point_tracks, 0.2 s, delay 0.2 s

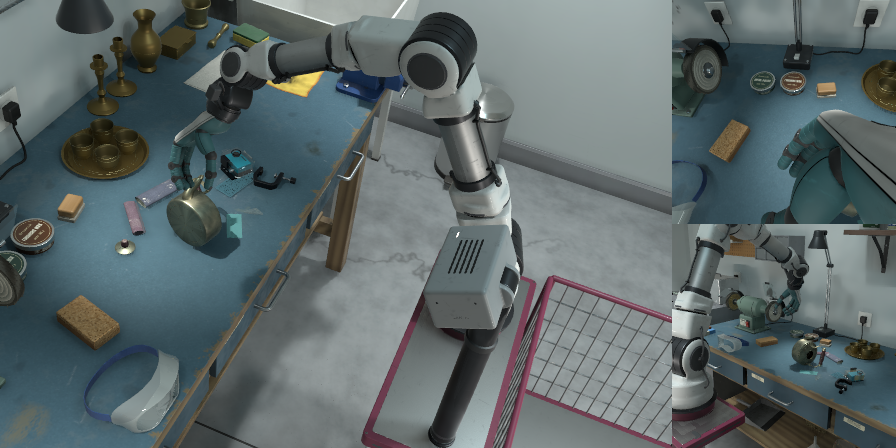R -267 -78 1458, 2 100 8, -87 -2 48, 47, tips 15 16 124, 21 78 125, 4 78 125, -12 78 122. Camera 1242, 12 -72 -69
0: (191.5, 117.9, 1.449)
1: (207.8, 181.7, 1.442)
2: (179.9, 182.0, 1.474)
3: (0.015, 0.016, 0.124)
4: (0.021, 0.078, 0.125)
5: (0.004, 0.078, 0.125)
6: (-0.012, 0.078, 0.122)

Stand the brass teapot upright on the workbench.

0: (198.2, 96.7, 1.549)
1: (209.2, 155.5, 1.526)
2: (182.9, 156.9, 1.559)
